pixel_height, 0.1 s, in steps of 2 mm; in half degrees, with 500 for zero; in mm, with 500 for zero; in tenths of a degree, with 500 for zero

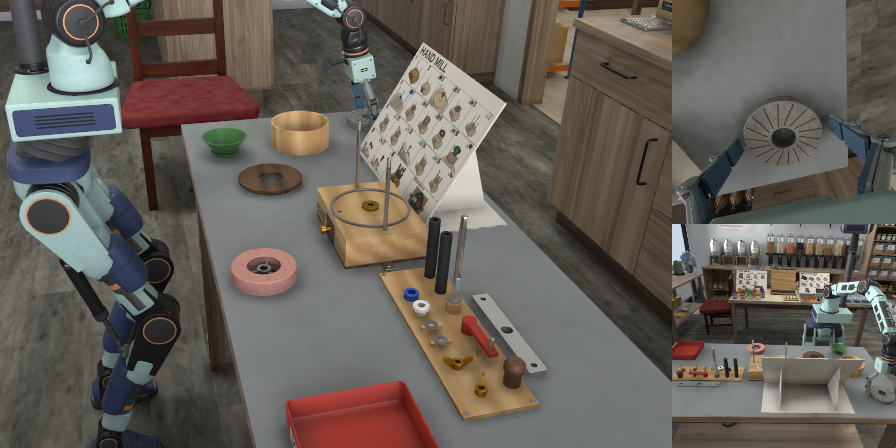R 99 703 1831, 20 98 6, -27 0 96, 134. Base. Camera 1521, 1 49 87, 100 -2 0

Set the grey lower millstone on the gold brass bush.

R367117409500500500460 B500500500
